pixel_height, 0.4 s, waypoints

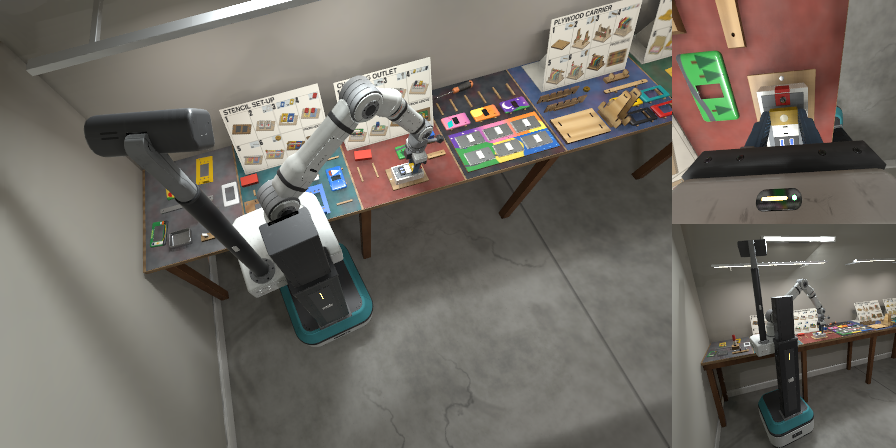R 218 1171 822, 1 100 -1, 26 -1 -97, 39. Base. Camera 1226, -8 90 43, 100 9 0

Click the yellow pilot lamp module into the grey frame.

R412166047500500500490 B501500500
